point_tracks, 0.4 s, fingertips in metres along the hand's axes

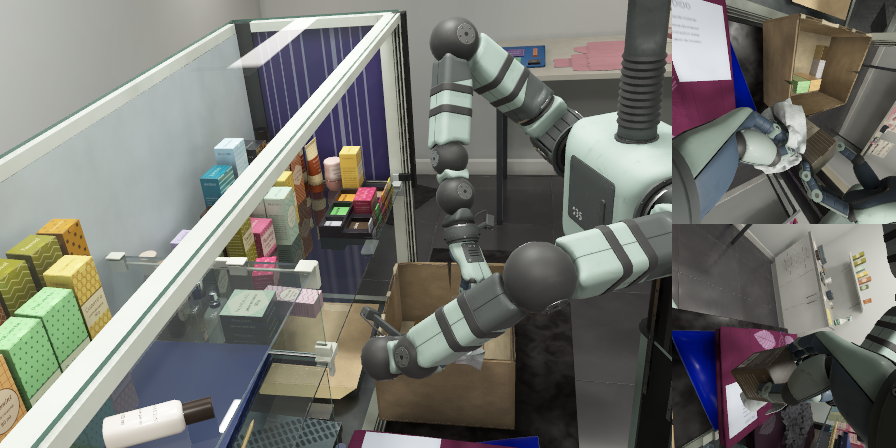R 244 149 1229, -12 92 38, 36 40 -84, 45, tips 17 11 105, 17 70 106, 3 67 106, -11 66 102. L 201 187 1197, 72 -50 48, -10 -76 -64, 0, tips 9 -37 103, 18 -41 105, 3 -44 108, -10 -38 102. Base. Camera 1093, -11 -88 -46
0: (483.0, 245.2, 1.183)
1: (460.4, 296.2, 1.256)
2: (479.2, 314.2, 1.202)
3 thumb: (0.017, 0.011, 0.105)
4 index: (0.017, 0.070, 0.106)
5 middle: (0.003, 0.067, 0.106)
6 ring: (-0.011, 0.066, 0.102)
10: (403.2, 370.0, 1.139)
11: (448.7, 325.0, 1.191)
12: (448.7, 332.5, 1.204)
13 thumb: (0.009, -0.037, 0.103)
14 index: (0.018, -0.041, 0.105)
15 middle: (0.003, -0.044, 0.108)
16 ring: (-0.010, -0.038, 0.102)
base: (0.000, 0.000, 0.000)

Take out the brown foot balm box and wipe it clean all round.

0: (492.6, 244.3, 1.193)
1: (463.9, 297.2, 1.253)
2: (483.3, 310.8, 1.216)
3 thumb: (0.016, 0.046, 0.095)
4 index: (0.017, 0.059, 0.105)
5 middle: (0.004, 0.049, 0.101)
6 ring: (-0.011, 0.062, 0.101)
10: (396.3, 335.4, 1.150)
11: (454.5, 310.0, 1.193)
12: (451.6, 316.8, 1.207)
13 thumb: (0.016, -0.064, 0.089)
14 index: (0.015, -0.024, 0.096)
15 middle: (0.004, -0.029, 0.099)
